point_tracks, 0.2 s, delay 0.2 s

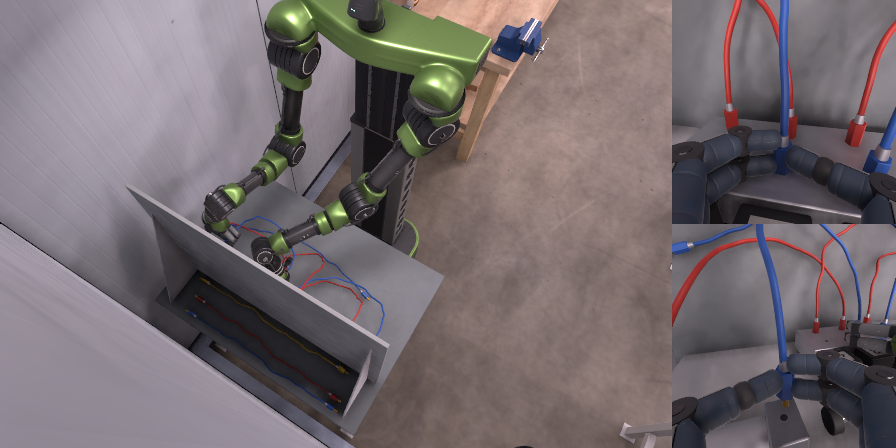R -371 58 1756, 19 61 77, 85 29 -44, 4, tips 0 -10 126, 12 11 130, -12 12 131. L -219 231 1821, -19 45 87, 80 59 -14, 3, tips 0 9 127, 12 -10 130, -12 -12 132. Base. Camera 2692, -3 -42 -91
0: (214.2, 218.4, 1.664)
1: (224.6, 238.8, 1.761)
2: (229.9, 240.8, 1.751)
3: (0.000, -0.010, 0.126)
4: (0.012, 0.011, 0.130)
5: (-0.012, 0.012, 0.131)
10: (276.6, 275.4, 1.717)
11: (276.2, 289.7, 1.820)
12: (271.1, 285.8, 1.823)
13: (0.000, 0.009, 0.127)
14: (0.012, -0.010, 0.130)
15: (-0.012, -0.012, 0.132)
base: (0.000, 0.000, 0.000)

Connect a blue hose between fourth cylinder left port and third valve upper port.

0: (210.9, 221.4, 1.657)
1: (222.5, 241.5, 1.755)
2: (226.9, 243.3, 1.746)
3: (0.000, 0.003, 0.118)
4: (0.012, -0.002, 0.123)
5: (-0.012, -0.002, 0.122)
10: (276.3, 275.7, 1.716)
11: (277.1, 290.9, 1.818)
12: (269.5, 285.0, 1.823)
13: (0.000, 0.019, 0.128)
14: (0.012, -0.018, 0.130)
15: (-0.012, -0.018, 0.130)
